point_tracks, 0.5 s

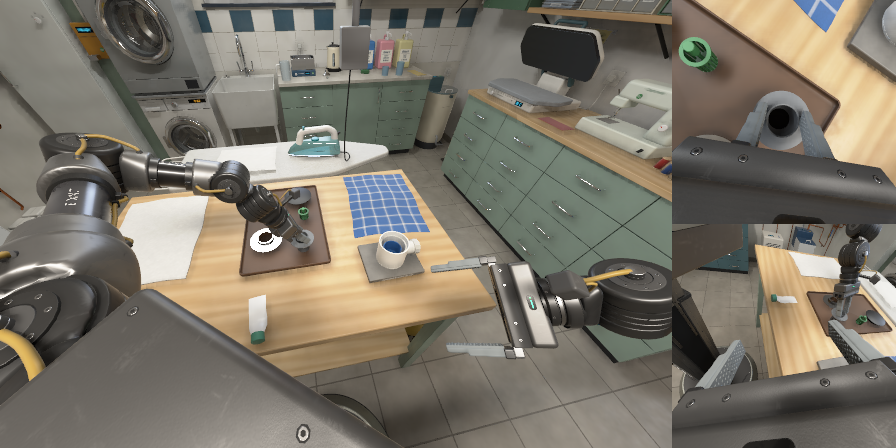R 181 135 368, -88 21 43, -6 -94 33, 110. L -109 34 729, 43 41 80, 53 61 -59, 44. Base. Camera 620, 0 -69 -72
0: (538.0, 300.5, 0.316)
1: (455.0, 349.6, 0.347)
2: (437.0, 265.2, 0.389)
10: (278.0, 217.8, 0.632)
11: (305.9, 240.0, 0.710)
12: (297.3, 227.5, 0.748)
base: (0.000, 0.000, 0.000)

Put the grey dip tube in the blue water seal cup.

0: (538.0, 300.5, 0.316)
1: (454.9, 349.6, 0.347)
2: (436.9, 265.3, 0.389)
10: (276.6, 212.6, 0.617)
11: (304.4, 234.6, 0.698)
12: (297.2, 224.3, 0.729)
